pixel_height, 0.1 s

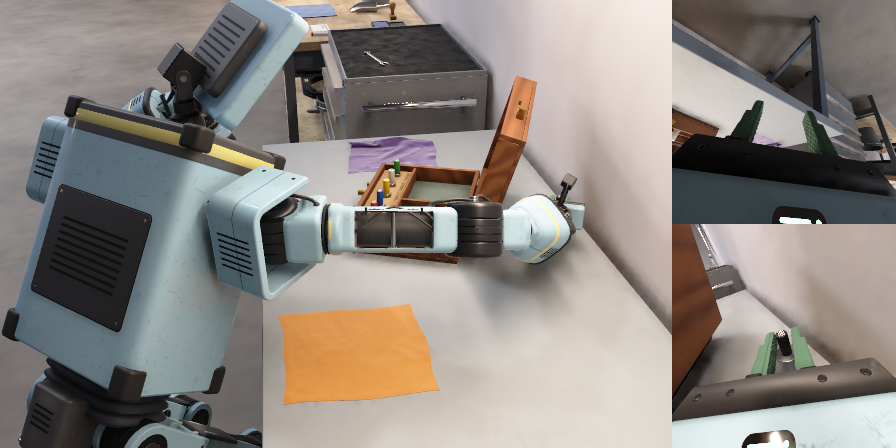R 475 741 1480, 34 17 92, 94 0 -35, 21. L -282 721 1749, 43 86 26, -51 -1 86, 56. Base. Camera 794, -2 47 88, 100 4 0

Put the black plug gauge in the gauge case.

R559201053500500500479 B500500500
